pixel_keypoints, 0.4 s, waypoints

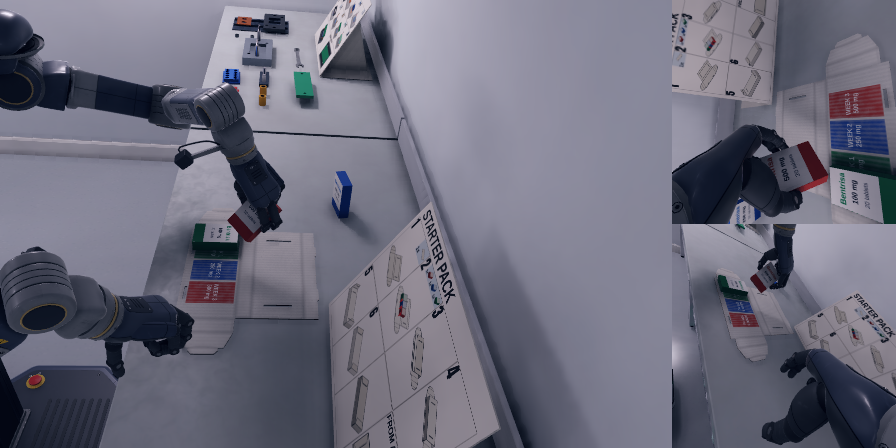R -270 186 783, -11 78 61, 71 -37 59, 75, tips 16 2 125, 24 92 126, 6 91 126, -10 40 66, -21 39 60. L -162 -23 1095, -11 45 88, -67 -69 27, 56, tips 15 -12 125, 24 -83 126, 6 -83 125, -10 -41 57, -22 -41 51. Base. Camera 1634, 10 -78 -61

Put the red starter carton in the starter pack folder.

R304602501281717499343664502t500500500i500499500m500500500r500500500l500500500 L408452463396492458409528452t501483498i499510499m500509498r500499499l501501501 B500500500
